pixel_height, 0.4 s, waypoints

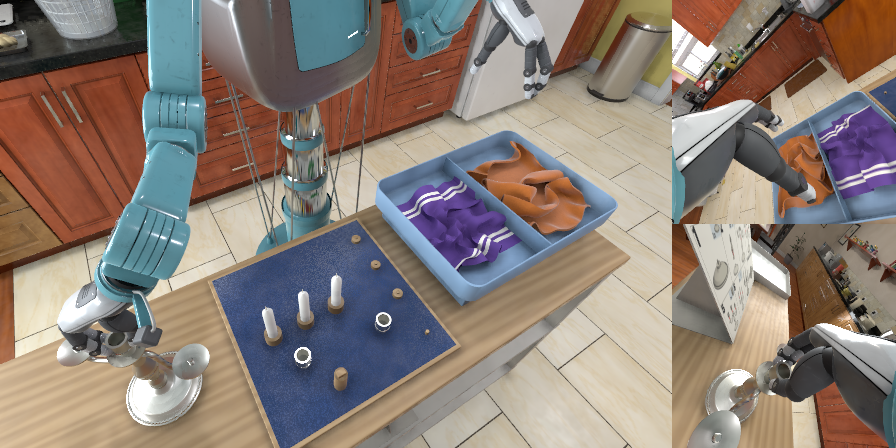R -298 509 219, 0 100 0, -100 0 -10, 19, tips 14 29 124, 25 63 125, 7 65 125. L 317 341 659, 0 100 0, -70 0 72, 96, tips 15 12 123, 21 -106 124, 4 -106 125. Base. Camera 713, 1 75 66, 100 -2 0

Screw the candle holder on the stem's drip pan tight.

R119340202501518500483t507539482i495480492m497478490 L501078372 B500500500
